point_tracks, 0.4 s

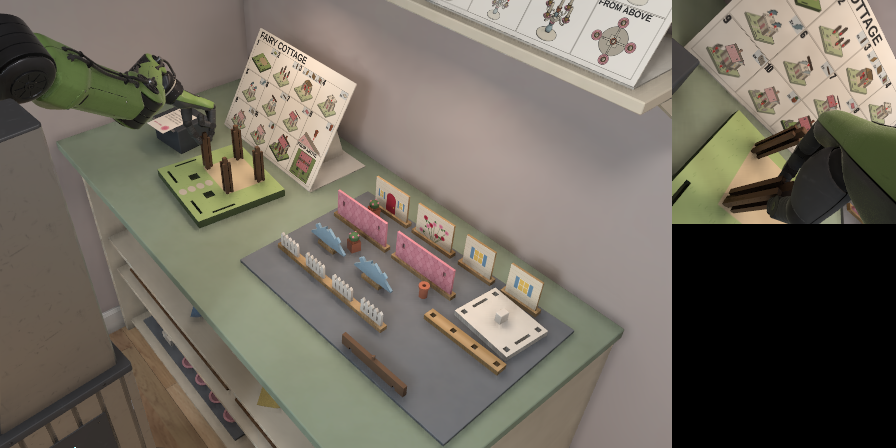R -337 -221 1696, 15 90 40, 84 -33 44, 5, tips 16 32 124, 16 59 125, 6 45 62, -10 43 56. Base. Camera 1859, 1 -77 -64
0: (192.9, 90.9, 1.648)
1: (199.4, 138.2, 1.691)
2: (208.4, 135.5, 1.701)
3: (0.016, 0.032, 0.124)
4: (0.016, 0.059, 0.125)
5: (0.006, 0.045, 0.062)
6: (-0.010, 0.043, 0.056)
base: (0.000, 0.000, 0.000)

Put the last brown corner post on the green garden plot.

0: (192.5, 91.7, 1.647)
1: (200.1, 138.6, 1.692)
2: (207.3, 136.4, 1.701)
3: (0.018, 0.051, 0.118)
4: (0.019, 0.043, 0.118)
